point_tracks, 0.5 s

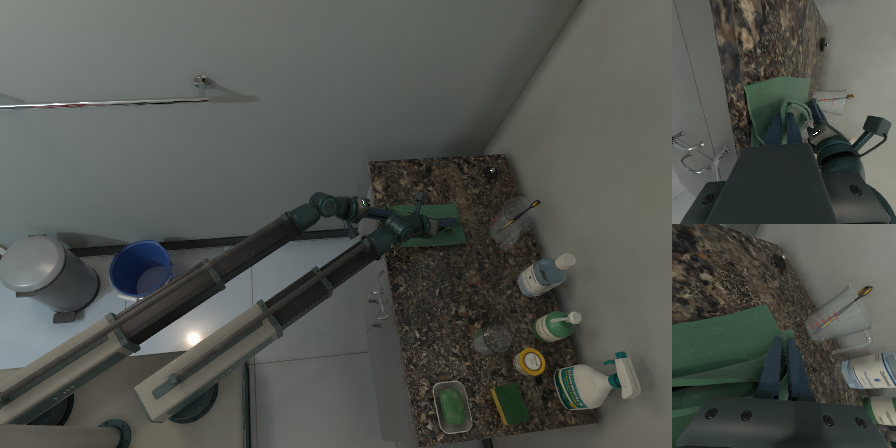R 354 -9 1327, 75 -9 65, 65 24 -72, 8. L 163 -25 1316, 83 12 54, 52 -51 -68, 6. Camera 2075, 7 -44 -90
0: (424.5, 223.4, 1.249)
1: (444.5, 219.1, 1.337)
2: (452.0, 221.1, 1.317)
10: (356.4, 209.5, 1.251)
11: (390.1, 212.8, 1.307)
12: (385.0, 217.2, 1.325)

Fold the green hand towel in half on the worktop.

0: (423.0, 216.7, 1.266)
1: (442.2, 214.9, 1.356)
2: (448.7, 216.4, 1.338)
10: (356.8, 205.4, 1.264)
11: (389.0, 209.0, 1.325)
12: (383.4, 213.6, 1.343)
